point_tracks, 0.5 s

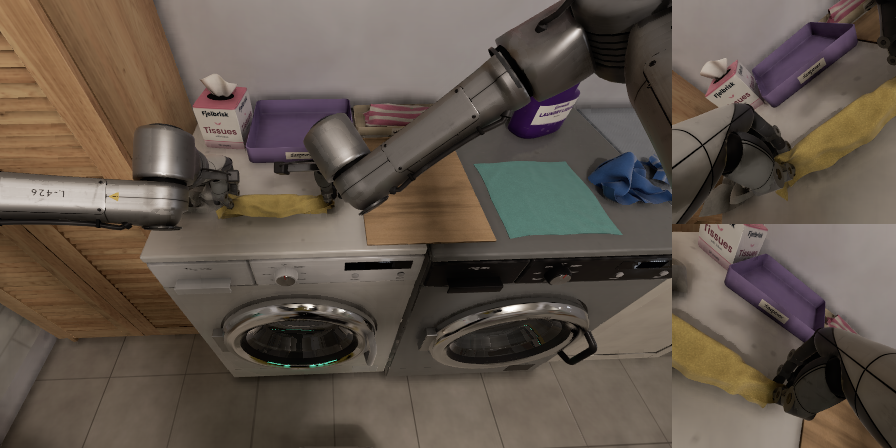R -16 -59 697, 0 66 75, 0 -75 66, 0, tips 18 48 132, 25 63 135, 6 60 134, -11 57 131. L -225 -45 684, 0 65 76, 0 76 -65, 0, tips 18 -48 132, 25 -62 135, 6 -60 134, -11 -57 132. Base. Head 0 49. Camera 548, 0 -66 -76
0: (326.2, 149.1, 0.607)
1: (327.5, 198.9, 0.690)
2: (327.6, 192.4, 0.703)
3: (0.018, 0.048, 0.132)
4: (0.025, 0.063, 0.135)
5: (0.006, 0.060, 0.134)
6: (-0.011, 0.057, 0.131)
10: (211.5, 155.4, 0.593)
11: (226.9, 205.1, 0.677)
12: (228.9, 198.4, 0.690)
13: (0.018, -0.048, 0.132)
14: (0.025, -0.062, 0.135)
15: (0.006, -0.060, 0.134)
16: (-0.011, -0.057, 0.132)
base: (0.000, 0.000, 0.000)
head: (0.000, 0.851)

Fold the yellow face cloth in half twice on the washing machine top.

0: (328.9, 130.5, 0.605)
1: (329.5, 185.8, 0.680)
2: (329.6, 180.2, 0.695)
3: (0.019, 0.060, 0.127)
4: (0.023, 0.052, 0.131)
5: (0.007, 0.057, 0.133)
10: (214.3, 135.0, 0.596)
11: (227.8, 190.4, 0.672)
12: (230.1, 184.4, 0.686)
13: (0.019, -0.060, 0.127)
14: (0.023, -0.050, 0.131)
15: (0.006, -0.056, 0.133)
16: (-0.011, -0.056, 0.132)
